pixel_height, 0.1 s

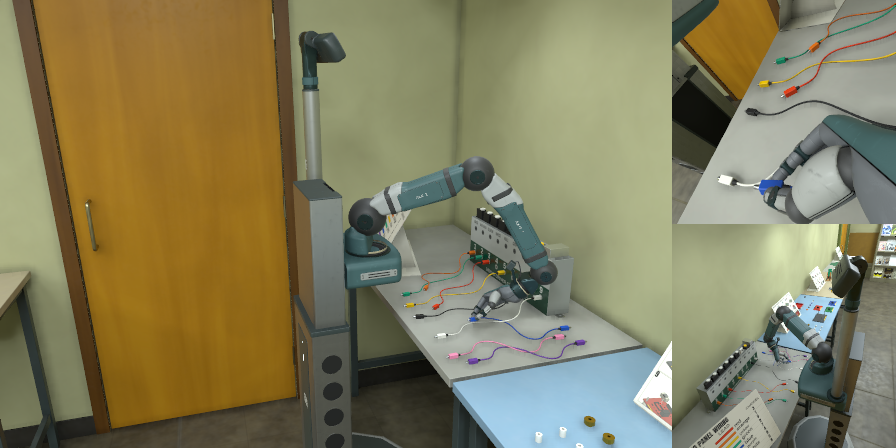R 399 761 1464, -72 50 -48, -28 42 86, 1, tips 15 35 123, 16 57 124, 7 46 61. Base. Camera 812, -1 30 95, 100 3 0

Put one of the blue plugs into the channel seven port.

R478311057476517492499t504526489i505475488m500499500 B500500500
